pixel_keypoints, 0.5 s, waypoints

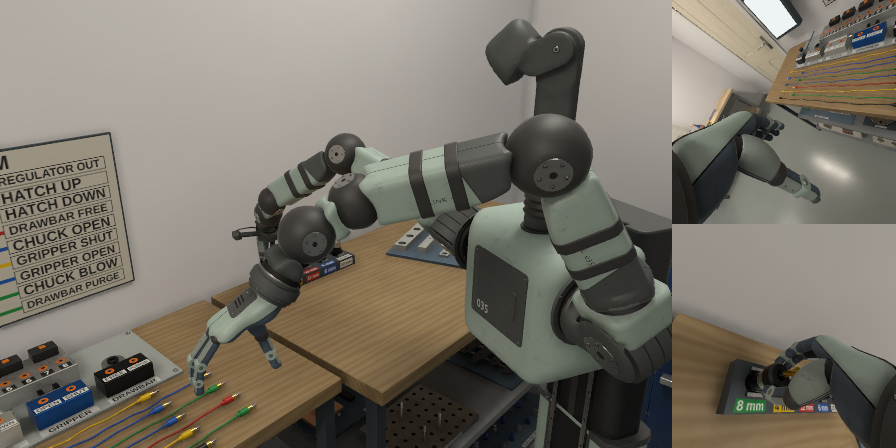R -193 106 1545, 3 94 33, -20 -32 93, 29, tips 13 18 104, 20 60 105, 5 59 105, -8 35 48. L -126 187 724, 3 94 35, 94 -14 30, 81, tips 13 10 103, 18 -89 104, 3 -89 105, -11 -90 102. Base. Camera 1579, -3 -94 -35

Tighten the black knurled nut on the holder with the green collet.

R426496501426560507433554494t502515497i499493499m500494499r500501500 L393590500 B500500500
